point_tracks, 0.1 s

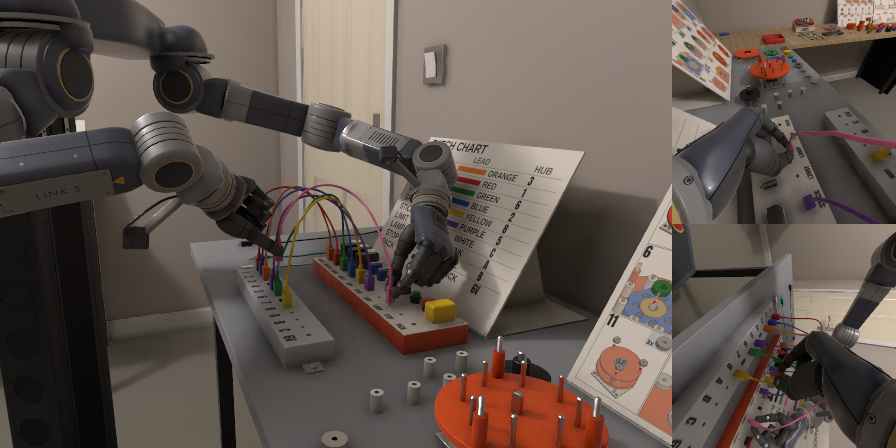R -92 33 742, 69 60 40, -36 -21 91, 0, tips 15 36 124, 16 56 125, 7 45 63, -10 43 56, -22 42 51. L 88 94 752, -53 85 -2, -36 -20 91, 0, tips 15 -38 123, 16 -57 125, 7 -45 63, -10 -43 56, -22 -42 51. Base. Camera 316, 0 -98 -22
0: (206.2, 195.0, 0.693)
1: (273.6, 247.6, 0.733)
2: (270.2, 244.2, 0.751)
3: (0.015, 0.036, 0.124)
4: (0.016, 0.056, 0.125)
5: (0.007, 0.045, 0.063)
6: (-0.010, 0.043, 0.056)
7: (-0.022, 0.042, 0.051)
10: (437.5, 217.9, 0.754)
11: (391.3, 284.5, 0.761)
12: (397.6, 288.8, 0.742)
13: (0.015, -0.038, 0.123)
14: (0.016, -0.057, 0.125)
15: (0.007, -0.045, 0.063)
16: (-0.010, -0.043, 0.056)
17: (-0.022, -0.042, 0.051)
base: (0.000, 0.000, 0.000)

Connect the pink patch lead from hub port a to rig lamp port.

0: (206.4, 195.0, 0.693)
1: (273.8, 247.7, 0.732)
2: (270.4, 244.3, 0.751)
3: (0.017, 0.049, 0.120)
4: (0.018, 0.043, 0.120)
6: (-0.010, 0.044, 0.055)
7: (-0.021, 0.041, 0.051)
10: (436.1, 225.9, 0.758)
11: (390.1, 292.2, 0.765)
12: (396.4, 296.7, 0.747)
13: (0.018, -0.062, 0.112)
14: (0.021, -0.031, 0.113)
15: (0.007, -0.045, 0.062)
16: (-0.011, -0.043, 0.056)
